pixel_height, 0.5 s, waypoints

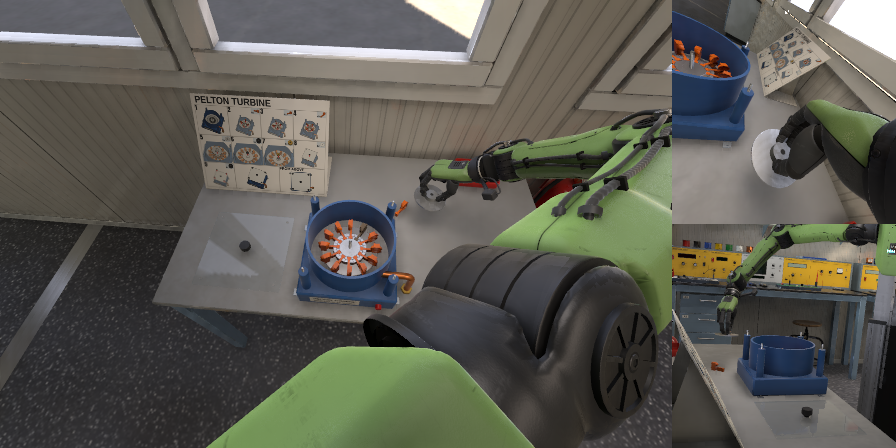R 268 631 503, -10 99 5, -81 -11 58, 25, tips 14 26 124, 24 65 125, 6 67 125, -11 43 56. Base. Head -37 57. Camera 777, 0 84 54, 100 0 0

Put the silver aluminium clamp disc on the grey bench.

R441225082493514489485t502520494i498488496m500489496r500500500 B500500500
